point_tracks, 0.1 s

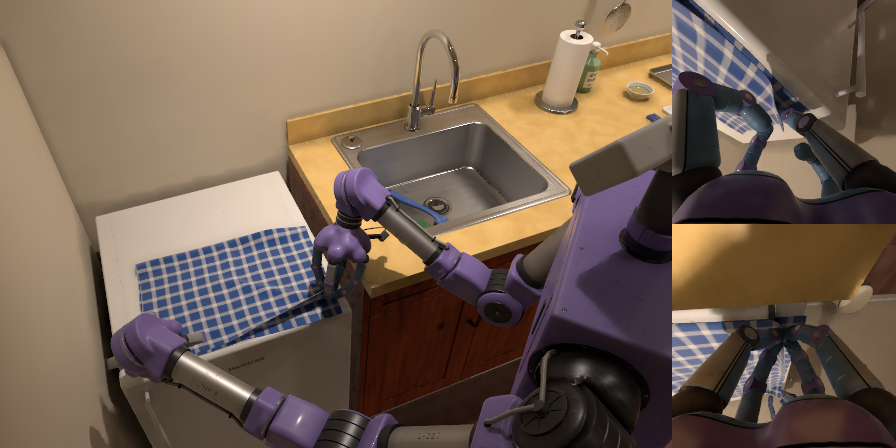R -10 158 1337, -21 88 42, -31 35 -88, 2, tips 0 -10 178, 14 1 180, 2 11 179, -13 -2 180. L -387 283 1227, -18 28 94, 29 93 -22, 19, tips 0 0 179, 34 0 132, 0 -38 180, -34 0 132. Camera 1935, 0 -72 -70
0: (341.4, 245.5, 1.286)
1: (332.1, 286.4, 1.347)
2: (329.3, 290.6, 1.327)
3: (0.000, -0.010, 0.178)
4: (0.014, 0.001, 0.180)
5: (0.002, 0.011, 0.179)
6: (-0.013, -0.002, 0.180)
10: (152.8, 347.3, 1.114)
11: (162.1, 359.5, 1.223)
12: (158.1, 342.2, 1.231)
13: (0.000, 0.000, 0.179)
14: (0.034, 0.000, 0.132)
15: (0.000, -0.038, 0.180)
16: (-0.034, 0.000, 0.132)

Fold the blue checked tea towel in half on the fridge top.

0: (341.5, 245.2, 1.286)
1: (334.5, 282.9, 1.363)
2: (326.8, 293.9, 1.311)
3: (0.000, -0.029, 0.179)
4: (0.032, 0.000, 0.179)
5: (0.000, 0.032, 0.178)
6: (-0.033, 0.001, 0.178)
10: (152.6, 354.1, 1.103)
11: (162.2, 366.7, 1.212)
12: (157.8, 347.3, 1.222)
13: (0.000, 0.001, 0.179)
15: (0.000, -0.043, 0.179)
